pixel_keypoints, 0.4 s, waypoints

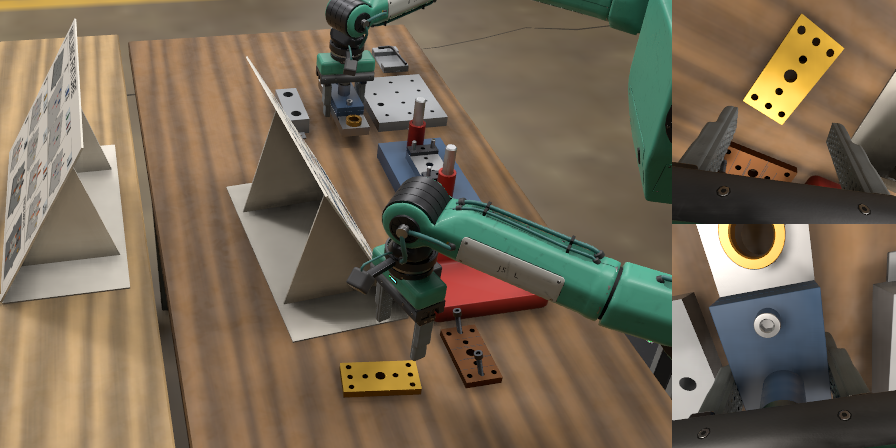R 14 -240 1847, -6 79 61, -97 10 -23, 56. L 90 150 1238, -5 79 61, -51 -54 66, 76. Camera 958, 5 -79 -61

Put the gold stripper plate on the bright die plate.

R510244497521320497491324498 L553580501535642504555714496
